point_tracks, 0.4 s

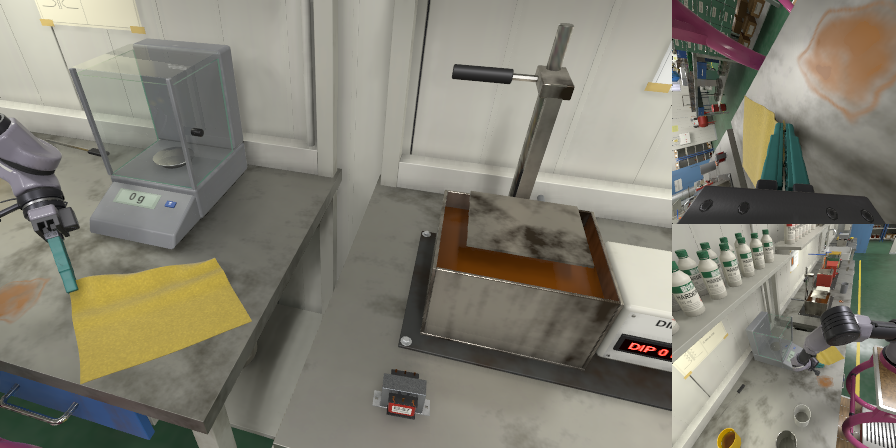R -457 107 736, 40 91 -12, -35 28 90, 2. Camera 556, 0 -79 -61
0: (48.4, 221.8, 0.750)
1: (69.1, 283.8, 0.725)
2: (71.8, 285.7, 0.746)

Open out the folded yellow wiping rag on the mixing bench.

0: (48.6, 221.9, 0.751)
1: (68.5, 283.1, 0.720)
2: (73.1, 286.2, 0.753)
